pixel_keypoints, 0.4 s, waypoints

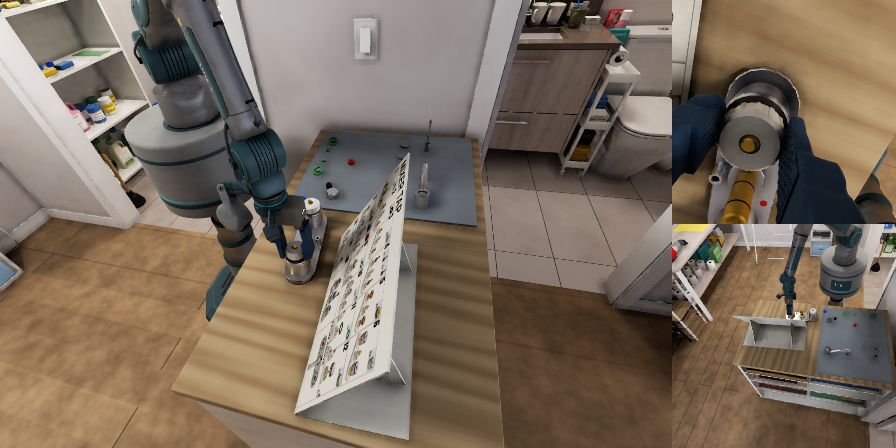R -112 59 722, 8 71 70, -98 -9 20, 43. Base. Camera 615, -8 -71 -70

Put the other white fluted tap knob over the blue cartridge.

R438481504462541505438537503
